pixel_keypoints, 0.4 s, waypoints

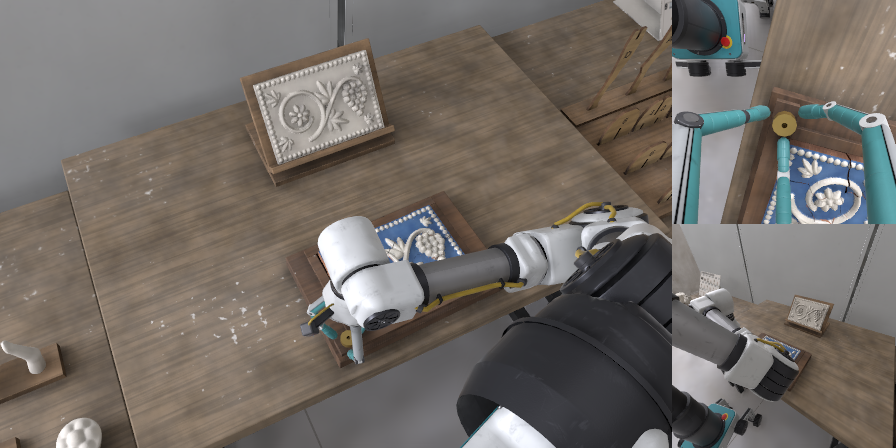R 21 197 992, 0 55 84, -22 -82 54, 39, tips 0 -25 199, 22 13 199, -23 13 200. Base. Camera 997, 0 -55 -84

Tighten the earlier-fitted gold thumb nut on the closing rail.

R513623496515693494507642497t500498500i502500500m500501500 B500500500
